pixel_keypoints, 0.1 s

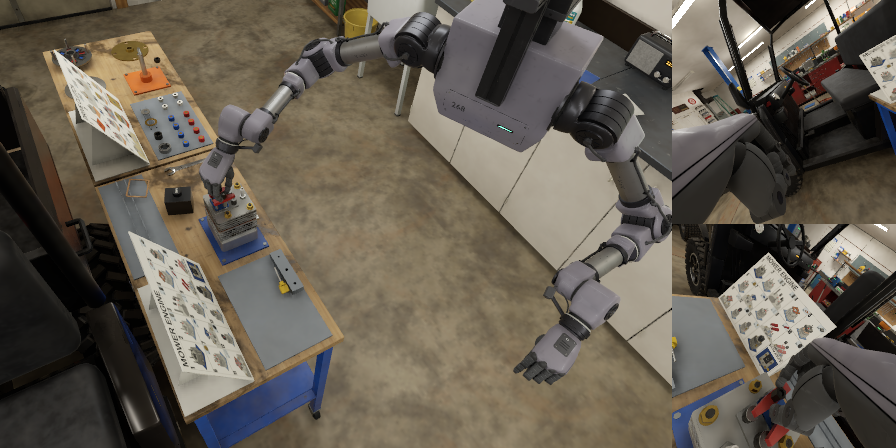R -333 -89 1358, -8 60 80, -52 66 -55, 11, tips 15 28 124, 22 65 126, 5 43 74, -11 40 66, -27 38 59. L 413 328 1036, -38 70 60, 58 -32 75, 0, tips 21 -44 80, 20 -47 125, 5 -44 74, -11 -40 66, -27 -37 60. Base. Camera 1256, 9 -61 -78

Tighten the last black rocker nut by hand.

R381410499387448497384457500t500500500i500500500m500500500r500500500l500500500 L718673500t500499500i500500500m500500500r500500500l500500500 B500500500
